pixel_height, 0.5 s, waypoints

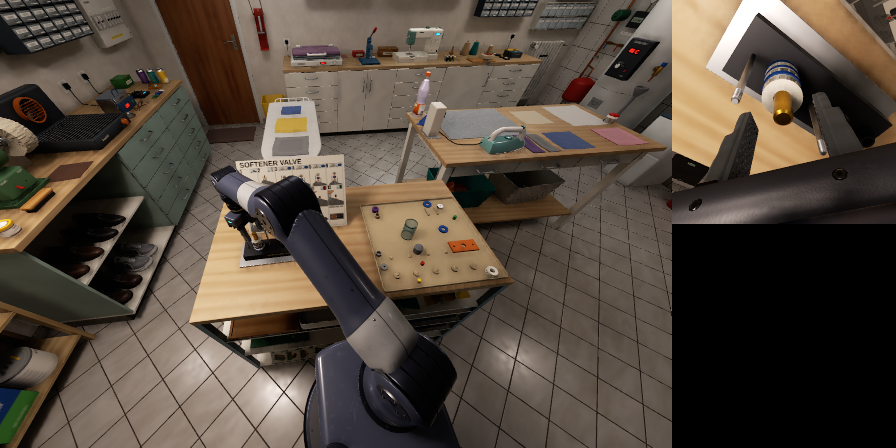R -294 623 507, 7 100 -4, 46 0 89, 50. Base. Head -8 49. Camera 754, 0 75 66, 100 0 0

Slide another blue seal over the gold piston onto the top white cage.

R274214179501506501500 B500500500 E499500
